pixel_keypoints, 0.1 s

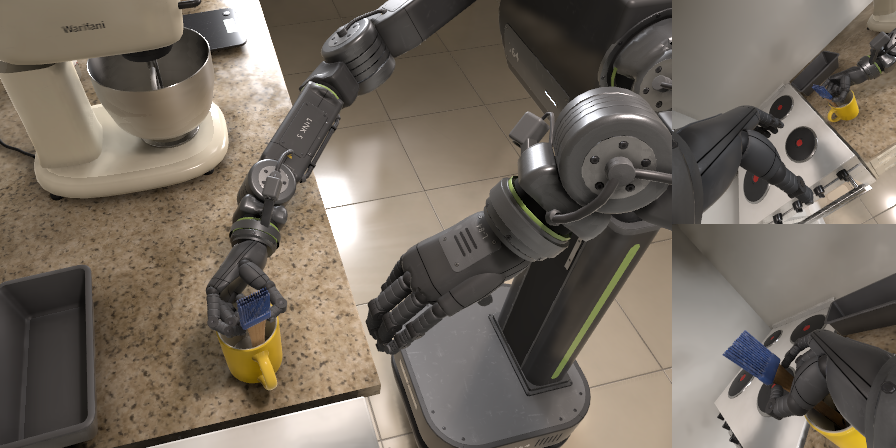R -95 125 670, 48 77 -42, -88 40 -26, 17, tips 14 16 91, 16 53 93, 5 38 52, -9 36 47, -19 35 43. L 83 74 504, 0 65 76, 97 -18 15, 81, tips 13 10 103, 18 -89 104, 3 -90 105, -11 -90 102, -24 -88 86. Camera 728, 0 -66 -76

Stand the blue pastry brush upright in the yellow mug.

R375528504435634507396663502t498491503i498515499m500499505r500499503l501498503 L613488501647606500539641500
